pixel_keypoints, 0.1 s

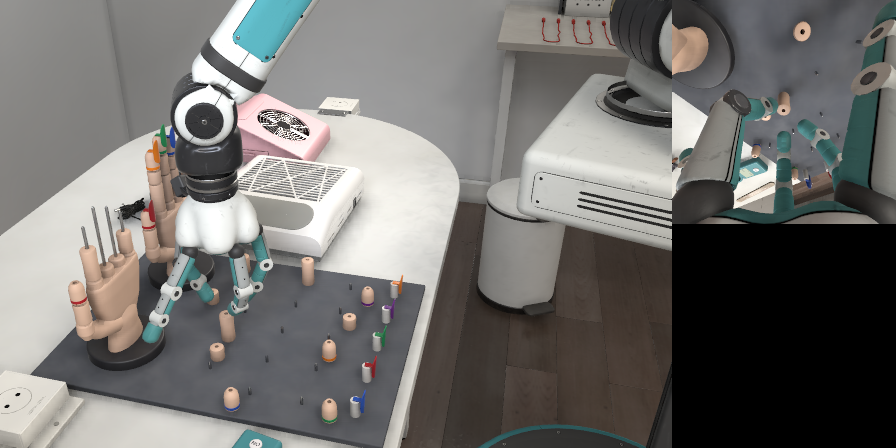R -143 91 884, 1 87 50, 95 15 -28, 33, tips 0 -25 147, 110 -36 132, 15 20 147, -15 20 146, -113 -36 129. Camera 598, -1 -87 -50

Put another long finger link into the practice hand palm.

R379491506t500500499i504499496m500500499r500500500l500500500
